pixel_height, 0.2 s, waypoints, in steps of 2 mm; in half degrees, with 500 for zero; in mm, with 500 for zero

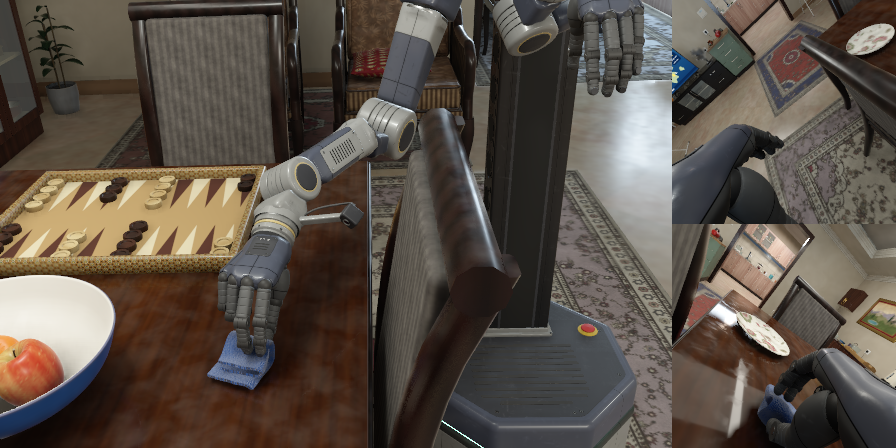R -122 534 695, -12 89 -45, -24 -46 -85, 26, tips 15 26 124, 23 67 125, 6 67 125, -10 40 66, -21 39 60. L 318 259 887, 0 100 0, 4 0 100, 96, tips 15 12 123, 21 -106 124, 4 -106 125, -13 -107 122, -28 -104 102. Camera 1316, -2 47 88, 100 5 0

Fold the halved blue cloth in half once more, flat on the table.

R258340392494500502501t500500500i500499500m500499500r500500499l500500500 L584073528500500500500
